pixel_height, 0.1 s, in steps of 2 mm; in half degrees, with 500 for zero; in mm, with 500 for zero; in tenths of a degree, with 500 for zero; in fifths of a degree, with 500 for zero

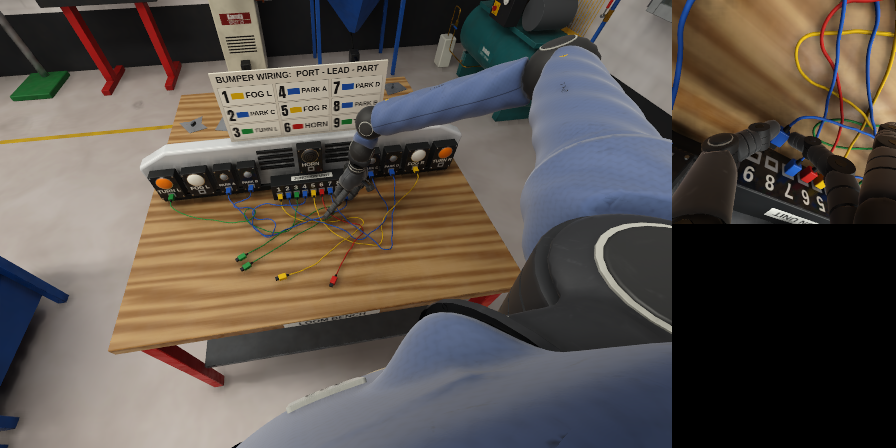R 44 848 764, -13 98 13, -75 -1 -66, 64, tips 0 -16 178, 15 124 158, -15 16 179. Base. Head -30 53. Camera 1751, 0 80 60, 100 0 0

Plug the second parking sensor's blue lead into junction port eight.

R347197452501500500486t500508497i500504495m500487495 B500500500
